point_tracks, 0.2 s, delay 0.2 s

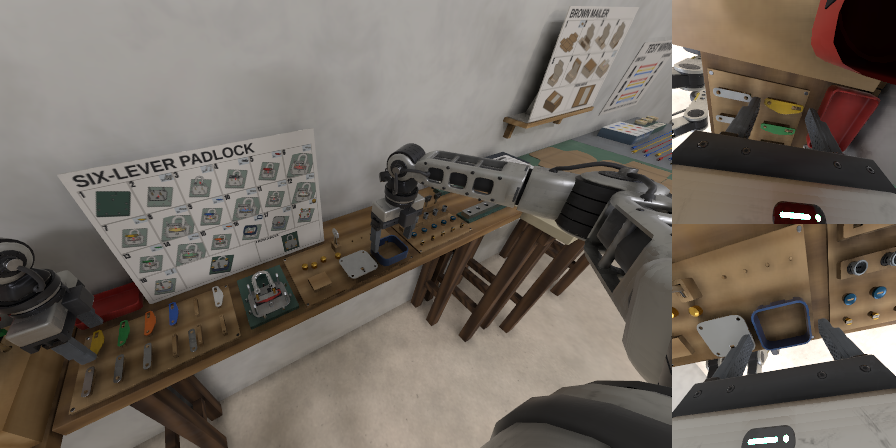R 139 39 631, 0 77 64, 88 -31 36, 91. L -446 206 459, 0 77 64, -47 -57 68, 64. Base. Camera 489, 0 -77 -64
0: (398.3, 198.8, 0.554)
1: (372.1, 246.2, 0.611)
2: (408.0, 231.5, 0.651)
10: (38.5, 298.9, 0.382)
11: (92.6, 318.0, 0.487)
12: (83.8, 358.5, 0.430)
base: (0.000, 0.000, 0.000)

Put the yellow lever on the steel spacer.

0: (398.2, 198.8, 0.554)
1: (372.0, 246.2, 0.611)
2: (407.9, 231.6, 0.651)
10: (42.8, 302.2, 0.387)
11: (95.3, 320.4, 0.493)
12: (87.0, 360.7, 0.436)
